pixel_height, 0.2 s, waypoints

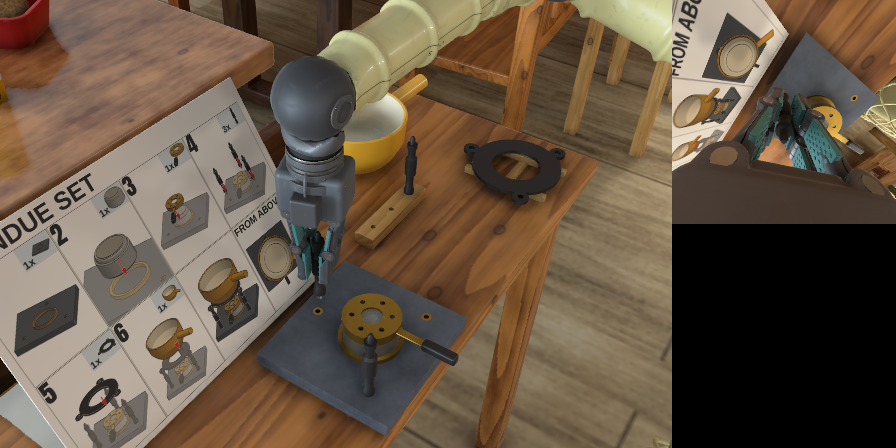R -23 654 674, 1 100 0, 96 -1 -28, 14. Camera 770, 0 66 75, 100 0 0

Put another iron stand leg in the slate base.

R315269100500497501486
